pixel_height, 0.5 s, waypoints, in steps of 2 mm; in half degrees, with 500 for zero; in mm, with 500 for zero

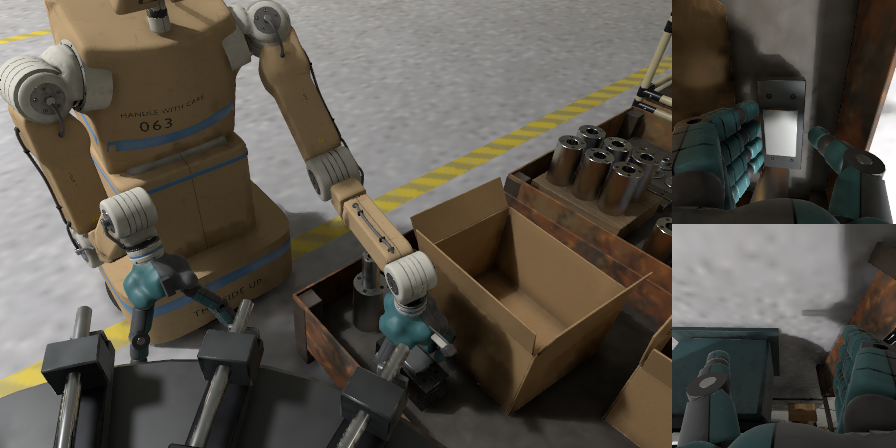R -279 798 570, 28 88 -37, 80 0 60, 156, tips 0 -96 181, 43 93 184, 14 93 184, -14 93 184, -43 93 184. L 162 931 640, 11 99 8, -79 13 -60, 69, tips 0 49 180, 43 -45 184, 14 -45 184, -14 -45 184, -43 -45 184. Camera 1167, 0 66 75, 100 0 0

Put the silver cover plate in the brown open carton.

R185341185 L410353115500500500499t500499500i500500500m500500500r500500500l500500500
